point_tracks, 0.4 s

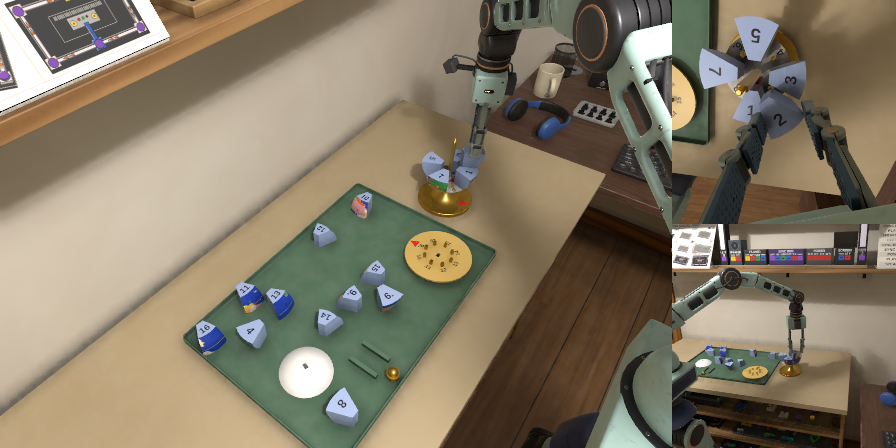R 314 -184 1050, 4 70 71, 22 -70 67, 44. Base. Camera 791, -3 -70 -72
0: (485.2, 92.8, 0.964)
1: (474.8, 149.3, 1.028)
2: (475.5, 132.7, 1.071)
base: (0.000, 0.000, 0.000)

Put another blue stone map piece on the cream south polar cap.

0: (480.9, 100.8, 0.975)
1: (471.0, 154.8, 1.043)
2: (471.7, 140.8, 1.079)
base: (0.000, 0.000, 0.001)
